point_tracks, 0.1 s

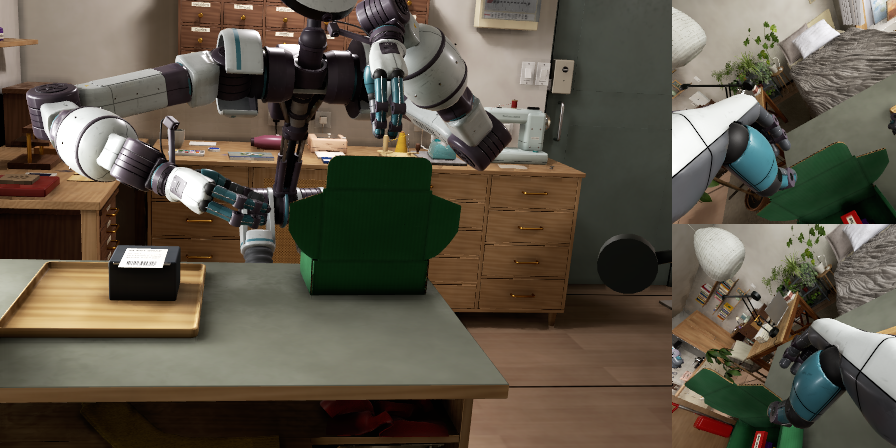R -146 -36 1421, 93 25 27, 17 34 -92, 58, tips 22 19 153, 30 97 155, 6 97 154. L 84 -180 1427, -4 99 14, -18 -14 97, 30, tips 21 -33 153, 30 -83 155, 6 -84 154. Base. Camera 1361, 6 -97 -24
0: (192.3, 186.0, 1.389)
1: (254.3, 196.8, 1.457)
2: (257.6, 210.3, 1.385)
3: (0.022, 0.019, 0.153)
4: (0.030, 0.097, 0.155)
5: (0.006, 0.097, 0.154)
10: (383.3, 60.2, 1.410)
11: (377.1, 125.8, 1.451)
12: (383.6, 126.4, 1.403)
13: (0.021, -0.033, 0.153)
14: (0.030, -0.083, 0.155)
15: (0.006, -0.084, 0.154)
base: (0.000, 0.000, 0.000)

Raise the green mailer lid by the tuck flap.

0: (192.3, 186.1, 1.388)
1: (254.3, 197.0, 1.456)
2: (257.6, 210.4, 1.385)
3: (0.022, 0.020, 0.153)
5: (0.006, 0.096, 0.154)
10: (383.2, 62.5, 1.410)
11: (377.0, 128.0, 1.451)
12: (383.5, 128.7, 1.403)
